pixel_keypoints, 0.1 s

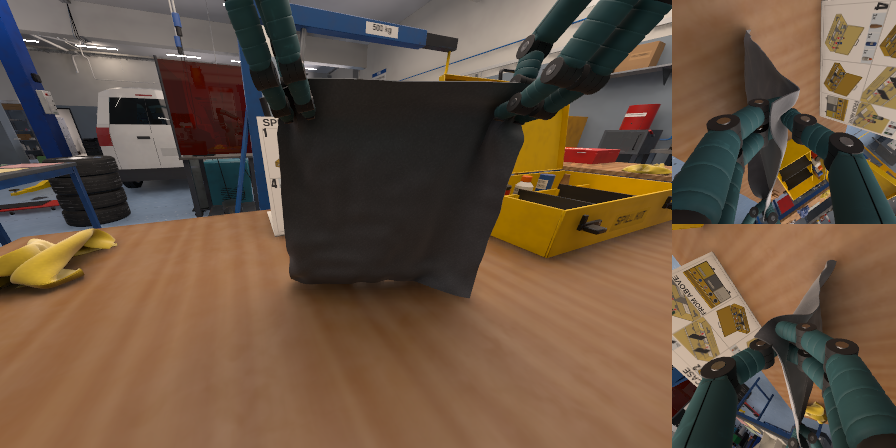R 185 -120 227, -18 60 78, -11 77 -63, 0, tips 0 -6 145, 12 1 146, -12 3 147. L -42 -124 229, 18 61 77, -10 -77 63, 0, tips 0 6 146, 12 -4 147, -12 -5 148. Base. Head 0 22. Camera 1077, 0 -93 -38

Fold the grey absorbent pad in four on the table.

R871073397689298436698311431t500515492i500488494m500487494 L384071384456294432456305428t500481490i500514493m500515493 B500500500 E500499
